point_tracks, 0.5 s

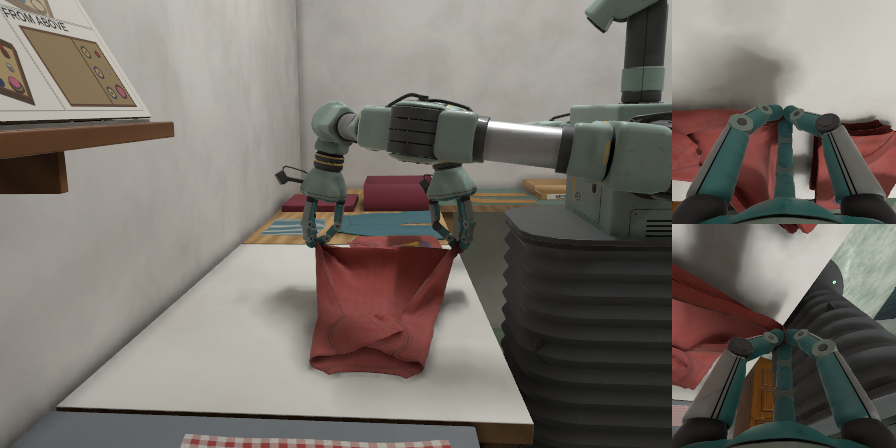R 247 35 1143, 18 98 13, 98 -17 -10, 1, tips 0 -8 148, 6 5 149, -7 5 148. L -44 32 1185, -18 96 23, -42 -29 86, 0, tips 0 8 147, 8 -5 148, -7 -2 145. Base. Camera 368, -2 -98 -20
0: (449.5, 181.5, 1.128)
1: (453.5, 241.6, 1.144)
2: (464.1, 239.9, 1.142)
3: (0.000, -0.008, 0.148)
4: (0.006, 0.005, 0.149)
5: (-0.007, 0.005, 0.148)
10: (324.0, 182.1, 1.157)
11: (311.9, 237.1, 1.193)
12: (315.7, 240.1, 1.176)
13: (0.000, 0.008, 0.147)
14: (0.008, -0.005, 0.148)
15: (-0.007, -0.002, 0.145)
base: (0.000, 0.000, 0.000)

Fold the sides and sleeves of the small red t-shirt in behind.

0: (448.8, 180.2, 1.113)
1: (442.2, 240.2, 1.149)
2: (469.1, 236.6, 1.142)
3: (0.000, 0.018, 0.131)
4: (-0.026, -0.014, 0.122)
5: (0.024, -0.013, 0.123)
10: (325.9, 181.7, 1.141)
11: (314.6, 232.6, 1.203)
12: (323.3, 241.2, 1.166)
13: (0.000, -0.017, 0.131)
14: (-0.021, 0.012, 0.124)
15: (0.017, 0.010, 0.126)
